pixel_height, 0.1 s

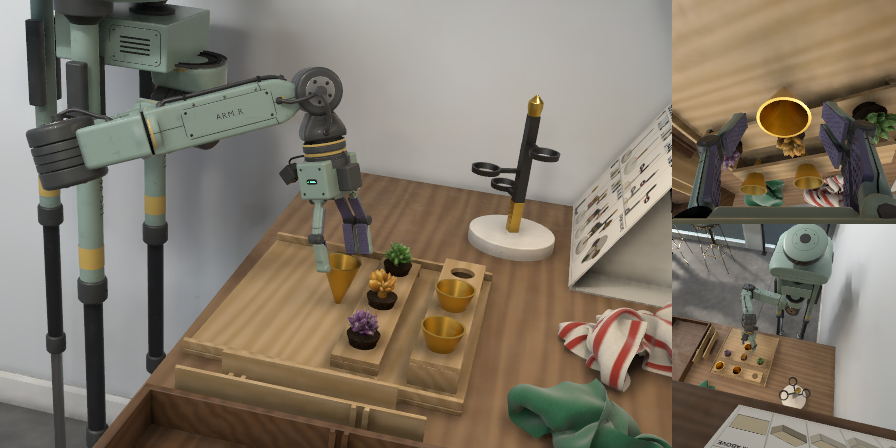R 56 529 1144, 24 96 -18, 58 1 82, 81. Base. Camera 619, 3 39 92, 100 -9 0

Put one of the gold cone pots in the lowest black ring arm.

R339256085 B500500500
